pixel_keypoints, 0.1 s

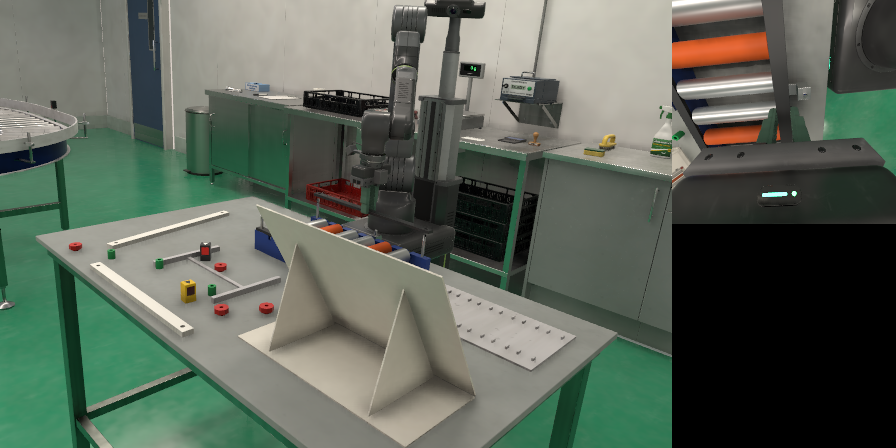R 88 -43 1543, -6 95 31, 71 -18 68, 18. Base. Camera 569, 6 -95 -31

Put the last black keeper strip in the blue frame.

R534415502527480504534477499 B500500500
